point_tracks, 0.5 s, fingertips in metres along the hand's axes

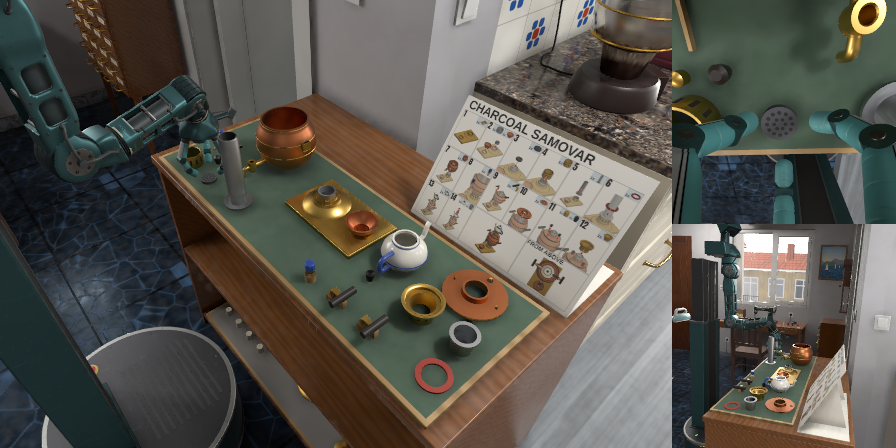R -327 -148 1235, 0 74 67, 15 66 -74, 55, tips 0 -36 152, 31 18 153, -31 18 152. Base. Camera 778, 0 -74 -67
0: (197.5, 123.4, 1.155)
1: (207.3, 156.7, 1.263)
2: (205.9, 173.5, 1.208)
3 thumb: (0.000, -0.036, 0.152)
4 index: (0.031, 0.018, 0.153)
5 middle: (-0.031, 0.018, 0.152)
base: (0.000, 0.000, 0.000)

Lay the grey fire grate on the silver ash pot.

0: (196.5, 126.4, 1.161)
1: (205.9, 159.2, 1.269)
2: (205.0, 176.1, 1.214)
3 thumb: (0.000, -0.035, 0.152)
4 index: (0.031, 0.018, 0.152)
5 middle: (-0.030, 0.018, 0.152)
